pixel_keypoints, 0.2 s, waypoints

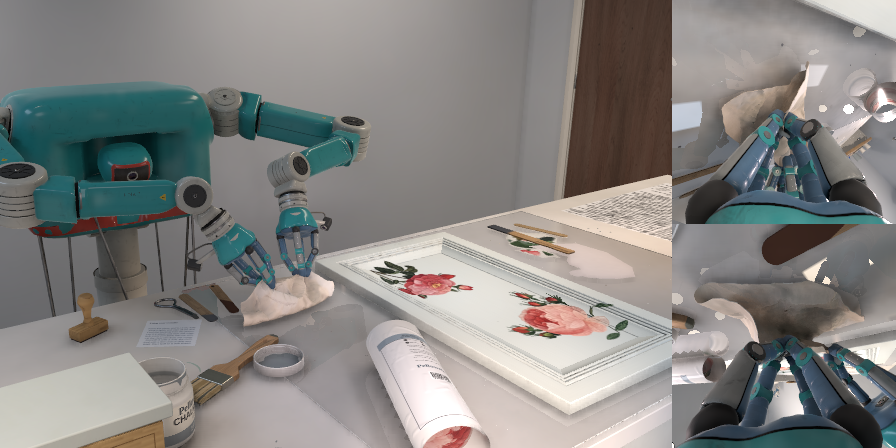R -134 110 1319, 59 76 27, 58 -63 52, 0, tips 0 -4 124, 6 0 127, 0 9 126, -9 0 128. L -67 93 1397, 15 95 -27, 99 -15 1, 1, tips 0 6 126, 8 0 128, 0 -9 126, -7 0 126. Camera 566, 1 -95 -30

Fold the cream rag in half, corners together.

R387517505425592505429584503t500508496i483500491m500483491r519500490 L454487505467570503460571503t500489494i482500492m500515492r514500493
